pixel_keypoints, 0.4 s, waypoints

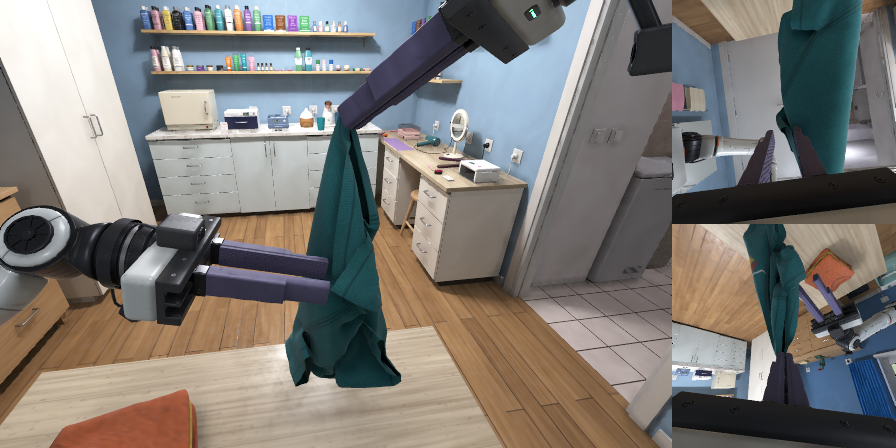R 20 -111 307, -66 33 68, -66 18 -73, 2. L -21 60 338, 98 16 15, -6 -45 89, 33. Base. Head -8 27. Camera 1399, 0 -89 -45

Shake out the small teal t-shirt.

R634193500524334495514331505 L392565511501564516505612506 B500500500
